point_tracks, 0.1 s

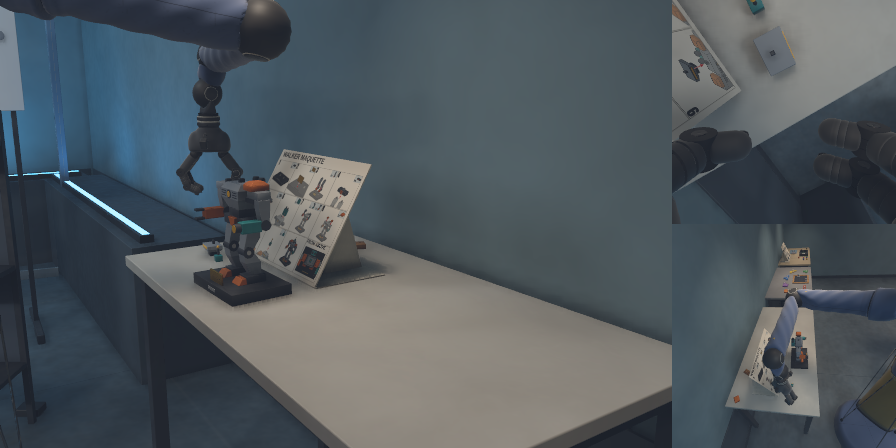R -338 -86 1720, -1 97 24, -100 -3 5, 49, tips 0 -37 160, 15 35 162, -15 35 161. Base. Camera 437, 0 -98 -21
0: (208.6, 147.0, 1.690)
1: (222.8, 191.6, 1.718)
2: (197.6, 191.0, 1.721)
3: (0.000, -0.037, 0.160)
4: (0.015, 0.035, 0.162)
5: (-0.015, 0.035, 0.161)
base: (0.000, 0.000, 0.000)

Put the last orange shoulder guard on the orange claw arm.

0: (213.0, 146.4, 1.714)
1: (226.9, 190.5, 1.740)
2: (202.2, 189.7, 1.746)
4: (0.015, 0.035, 0.161)
5: (-0.015, 0.034, 0.161)
